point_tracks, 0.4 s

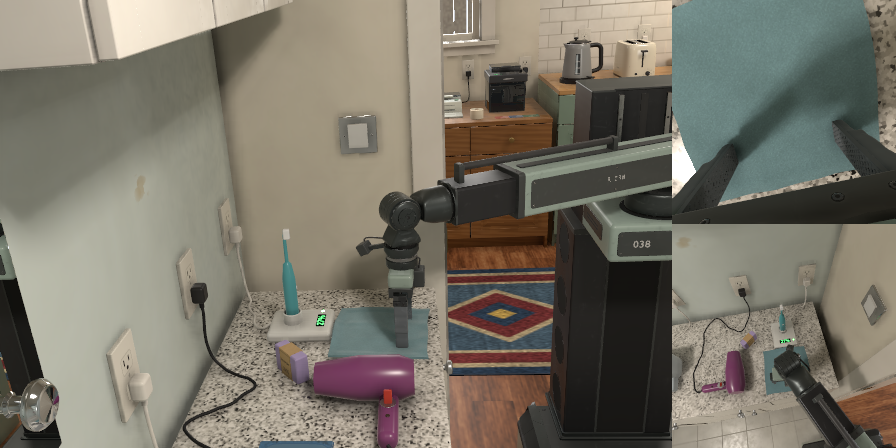R 142 214 1376, 7 93 36, 17 -37 91, 104. Camera 714, -8 -93 -36
0: (401.2, 273.9, 1.333)
1: (400.9, 341.8, 1.320)
2: (405.3, 311.4, 1.433)

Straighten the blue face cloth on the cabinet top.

0: (403.4, 274.6, 1.333)
1: (403.5, 342.5, 1.319)
2: (407.2, 311.8, 1.433)
